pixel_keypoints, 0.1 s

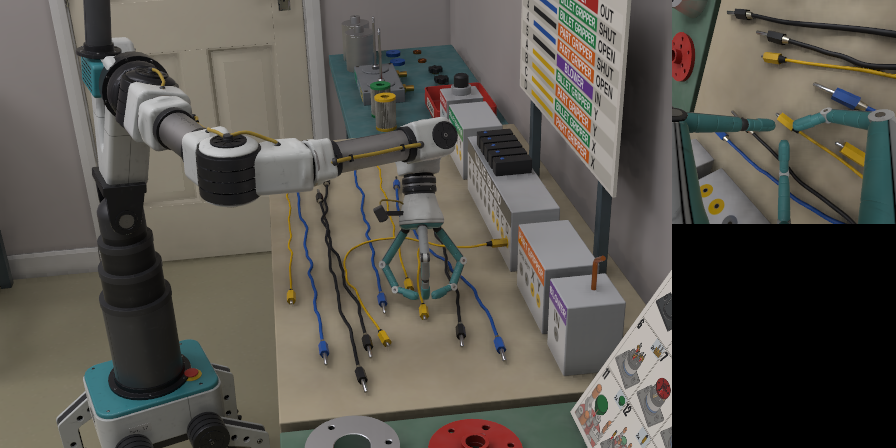R 156 150 1616, 5 100 -7, 6 7 100, 26, tips 0 -19 167, 17 10 167, -17 10 167. Base. Camera 877, -6 -89 -45

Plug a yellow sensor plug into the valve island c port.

R583542502587645502586645498t500501500i500500500m501500500 B500500500
